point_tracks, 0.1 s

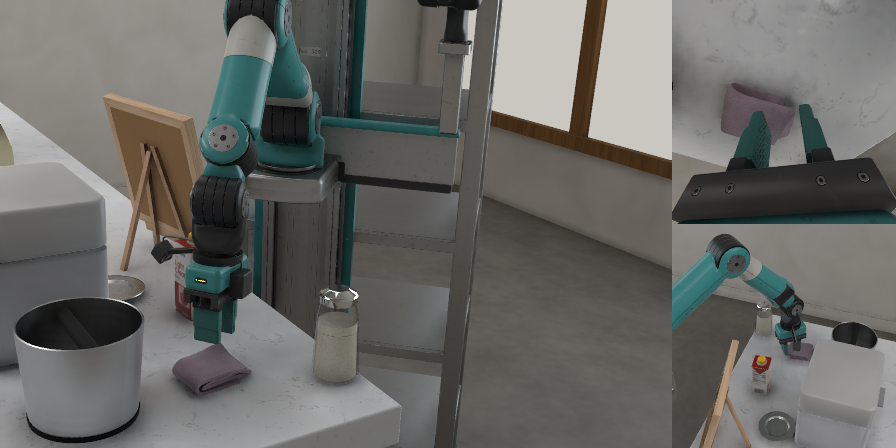R -173 149 1249, -7 96 26, 34 -22 91, 34. Camera 1524, 5 -95 -32
0: (217.0, 247.1, 1.217)
1: (205.1, 333.6, 1.224)
2: (222.5, 321.1, 1.273)

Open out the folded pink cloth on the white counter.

0: (219.4, 266.4, 1.230)
1: (208.6, 351.1, 1.240)
2: (223.2, 340.2, 1.282)
